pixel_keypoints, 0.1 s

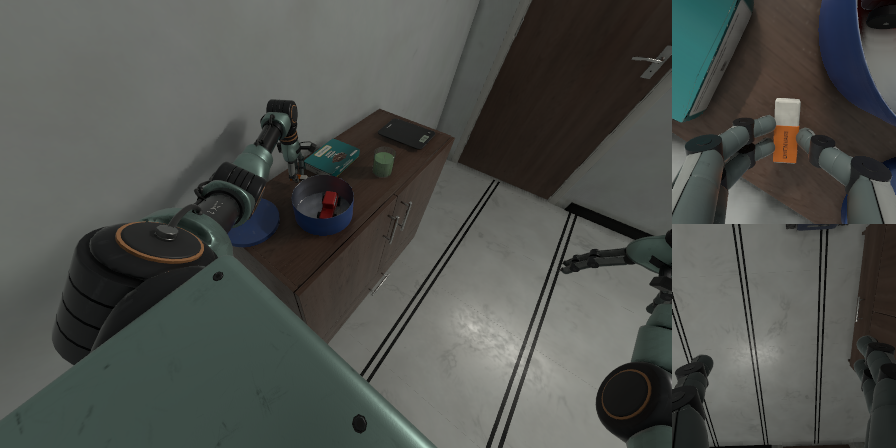R 572 129 519, 0 63 78, -76 -50 41, 126, tips 0 -75 146, 12 74 147, -12 74 147. L -139 -176 894, 6 59 81, -10 81 -58, 18, tips 0 20 145, 12 -15 146, -12 -15 147. Camera 638, 0 -63 -78

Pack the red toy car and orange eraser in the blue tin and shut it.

R831546498816625499731560499 L453371442460419453461412444t500492497i500506498m500506498
